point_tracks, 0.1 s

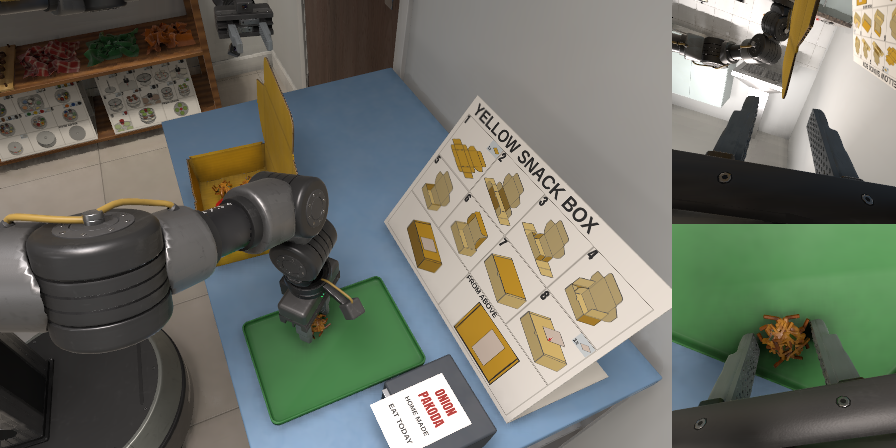R -36 164 788, 3 65 76, -45 69 -57, 48. L -156 -341 890, 31 73 -61, 95 -19 27, 45. Base. Camera 1528, 0 -64 -77
0: (307.9, 281.0, 0.697)
1: (323.0, 304.5, 0.808)
2: (303.5, 337.3, 0.769)
10: (240.9, 14.3, 0.963)
11: (269.9, 41.8, 0.899)
12: (235.8, 44.7, 0.882)
base: (0.000, 0.000, 0.000)

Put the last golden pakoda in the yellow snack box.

0: (307.7, 281.0, 0.697)
1: (322.7, 304.8, 0.807)
2: (303.6, 336.8, 0.770)
10: (240.8, 14.2, 0.964)
11: (269.8, 41.8, 0.899)
12: (235.8, 44.6, 0.882)
